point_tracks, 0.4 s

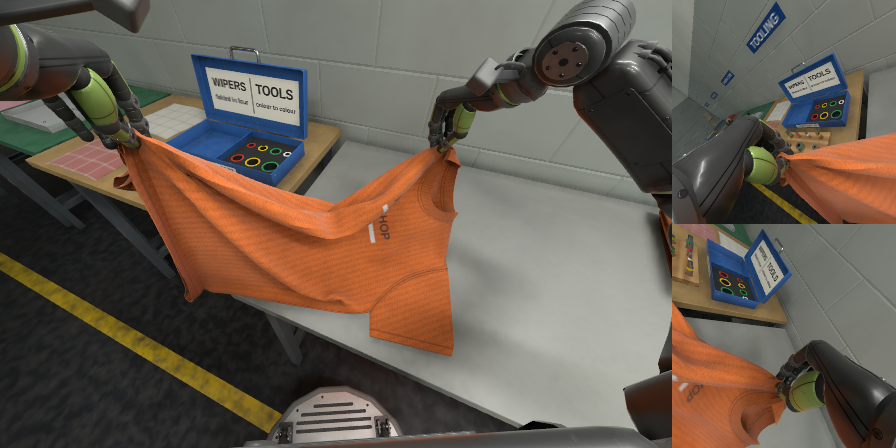R 202 -153 470, -2 59 81, -40 -75 53, 0, tips 16 41 122, 20 57 126, 4 55 125, -13 50 122, -28 52 109. L -241 -101 291, -11 45 89, 31 86 -40, 0, tips 12 -46 121, 22 -55 126, 2 -56 126, -12 -49 122, -28 -51 109. Base. Head -3 48. Camera 1323, 0 -67 -74
0: (468.1, 78.0, 0.374)
1: (442.5, 147.3, 0.465)
2: (436.0, 141.4, 0.476)
3: (0.016, 0.041, 0.122)
4: (0.020, 0.057, 0.126)
5: (0.004, 0.055, 0.125)
6: (-0.013, 0.050, 0.122)
7: (-0.028, 0.052, 0.109)
10: (35.1, 18.7, 0.184)
11: (133.9, 144.6, 0.287)
12: (134.3, 132.5, 0.295)
13: (0.012, -0.046, 0.121)
14: (0.022, -0.055, 0.126)
15: (0.002, -0.056, 0.126)
16: (-0.012, -0.049, 0.122)
17: (-0.028, -0.051, 0.109)
base: (0.000, 0.000, 0.000)
head: (-0.053, 0.837)

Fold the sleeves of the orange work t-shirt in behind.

0: (518.8, 45.3, 0.304)
1: (476.1, 133.7, 0.397)
2: (469.0, 126.6, 0.408)
3: (0.020, 0.073, 0.105)
4: (0.020, 0.035, 0.115)
5: (0.005, 0.045, 0.119)
6: (-0.013, 0.049, 0.122)
7: (-0.028, 0.053, 0.109)
10: (-5.3, -1.9, 0.175)
11: (113.7, 137.9, 0.276)
12: (116.9, 125.9, 0.285)
13: (0.020, -0.076, 0.104)
14: (0.019, -0.034, 0.116)
15: (0.004, -0.044, 0.120)
16: (-0.012, -0.050, 0.122)
17: (-0.027, -0.051, 0.109)
